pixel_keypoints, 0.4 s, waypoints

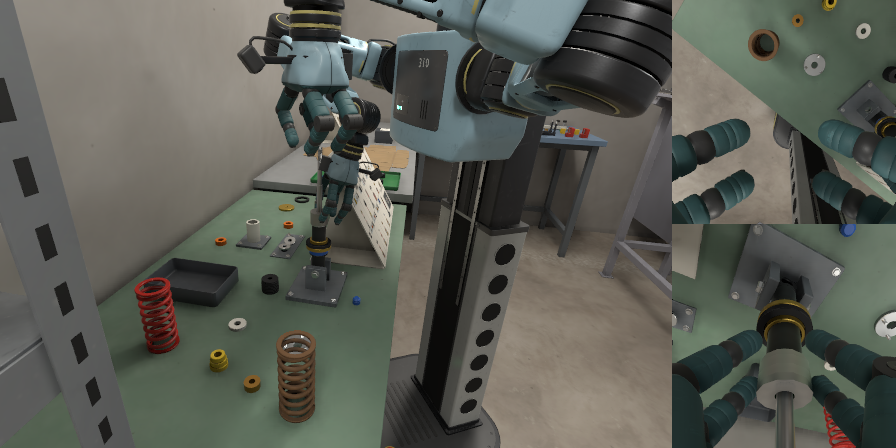R -17 -24 841, -30 90 32, 25 40 -88, 27, tips 19 -22 131, 19 22 131, -19 26 132, -19 -25 132. L -29 -91 491, -3 91 40, -49 -37 79, 37, tips 19 26 111, 19 -26 111, -19 -26 111, -19 26 111. Base. Camera 511, 3 -91 -40

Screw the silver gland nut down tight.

R505416452497482485483494484t500500500i500501500m500486496r500512497 L478246500467388503488403496t500499500i500500500m500500500r500500500 B500500500
